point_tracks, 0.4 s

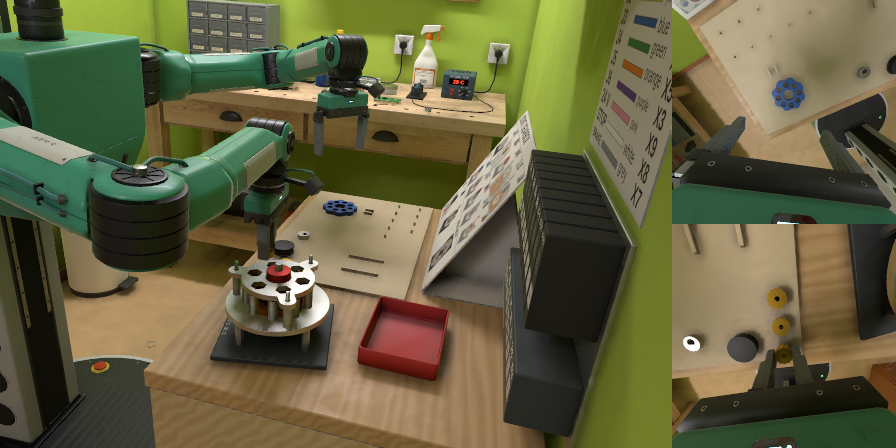R -129 47 1018, -6 91 40, -21 38 -90, 23. L 9 -178 1258, -6 91 41, -79 20 -58, 110. Camera 503, 6 -91 -41
0: (266.5, 187.6, 0.969)
1: (269.4, 243.5, 1.037)
2: (261.8, 253.4, 0.998)
10: (342.6, 92.5, 1.209)
11: (316.0, 148.8, 1.220)
12: (360.5, 141.9, 1.296)

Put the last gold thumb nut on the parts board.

0: (266.5, 191.1, 0.971)
1: (268.8, 247.3, 1.037)
2: (262.3, 255.9, 1.003)
10: (342.5, 92.4, 1.209)
11: (315.9, 148.8, 1.220)
12: (360.4, 141.9, 1.296)
